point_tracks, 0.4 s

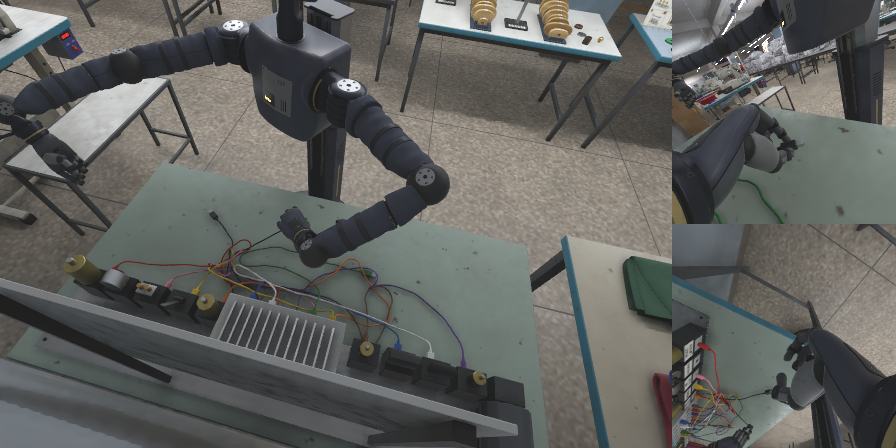R -717 -127 904, 83 56 8, -36 40 84, 10, tips 18 29 107, 18 65 108, 6 43 74, -10 41 66, -22 40 59. L -113 -7 977, -5 8 100, 58 81 -4, 0, tips 15 -36 123, 17 -57 125, 6 -45 63, -10 -42 56, -22 -41 51. Base. Camera 862, 5 -57 -82
0: (43.7, 153.9, 0.895)
1: (80.1, 175.4, 0.892)
2: (83.5, 181.1, 0.917)
3: (0.018, 0.029, 0.107)
4: (0.018, 0.065, 0.108)
5: (0.006, 0.043, 0.074)
6: (-0.010, 0.041, 0.066)
7: (-0.022, 0.040, 0.059)
10: (295.4, 216.9, 0.858)
11: (300.1, 223.5, 0.977)
12: (296.3, 218.2, 0.978)
13: (0.015, -0.036, 0.123)
14: (0.017, -0.057, 0.125)
15: (0.006, -0.045, 0.063)
16: (-0.010, -0.042, 0.056)
17: (-0.022, -0.041, 0.051)
base: (0.000, 0.000, 0.000)

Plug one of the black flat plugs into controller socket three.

0: (43.8, 153.7, 0.895)
1: (80.2, 175.3, 0.891)
2: (83.6, 180.9, 0.917)
3: (0.017, 0.028, 0.106)
4: (0.018, 0.066, 0.108)
5: (0.006, 0.044, 0.074)
10: (298.4, 218.4, 0.857)
11: (303.3, 224.9, 0.976)
12: (299.7, 219.4, 0.977)
13: (0.022, -0.060, 0.113)
14: (0.020, -0.033, 0.114)
15: (0.006, -0.044, 0.063)
16: (-0.010, -0.043, 0.056)
17: (-0.021, -0.040, 0.052)
